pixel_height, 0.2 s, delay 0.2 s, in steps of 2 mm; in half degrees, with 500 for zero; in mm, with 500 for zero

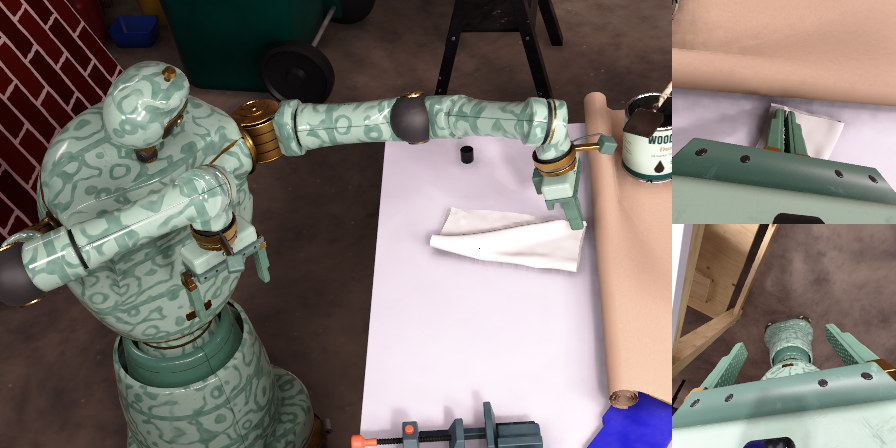R -315 1132 1146, 0 100 0, -78 0 -62, 110. L 255 1203 1315, 26 96 -9, -26 -2 -97, 4. Camera 2188, -9 66 75, 99 13 0

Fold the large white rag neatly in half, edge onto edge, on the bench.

R232292528 L575222489500500500496
